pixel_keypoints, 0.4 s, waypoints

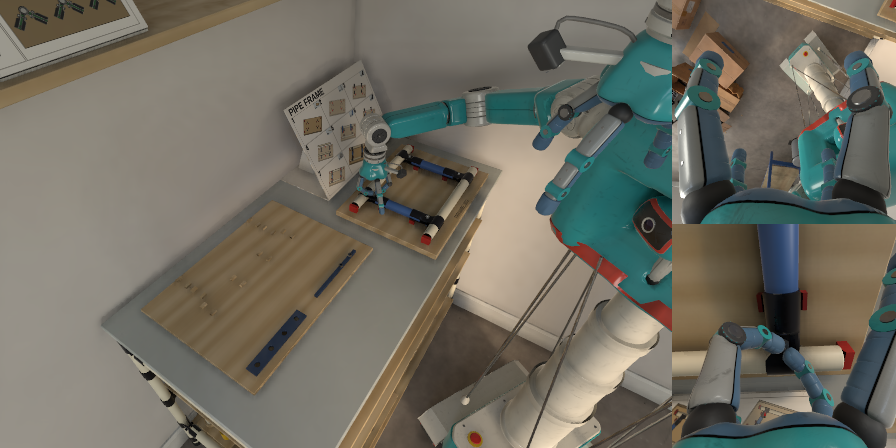R 114 -88 1186, 5 74 67, -99 14 -8, 4, tips 0 -9 111, 96 0 108, 0 8 111, -96 0 108. L 247 -41 366, 0 72 70, -45 -62 64, 126, tips 0 73 123, 73 0 123, 0 -73 123, -73 0 123. Base. Camera 1616, 0 -72 -70

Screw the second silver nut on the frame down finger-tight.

R538400496542449502533455492t500499501i500500500m500501501r500500500 L844233501703374500844507501 B500500500
